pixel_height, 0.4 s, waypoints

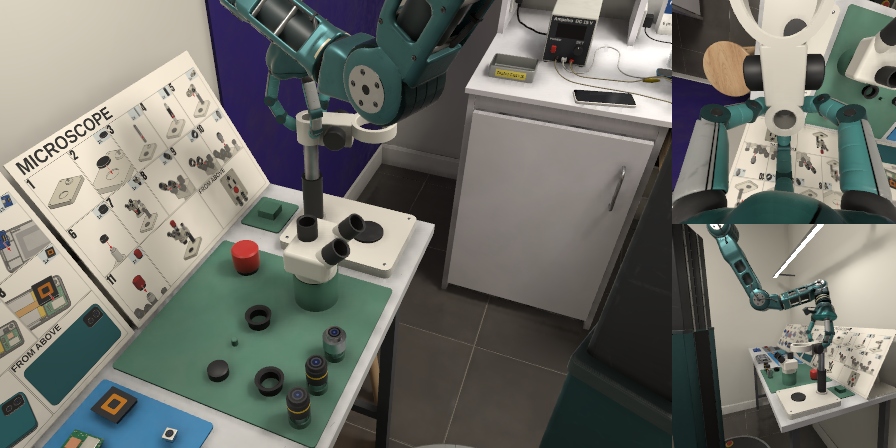R -52 460 835, 10 100 0, -64 6 -76, 37, tips 0 -27 152, 25 15 152, -21 12 150. Base. Camera 677, -1 63 78, 100 1 0

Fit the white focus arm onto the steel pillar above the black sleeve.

R309147168499521499485t501522490i473479482m521489490 B500500500
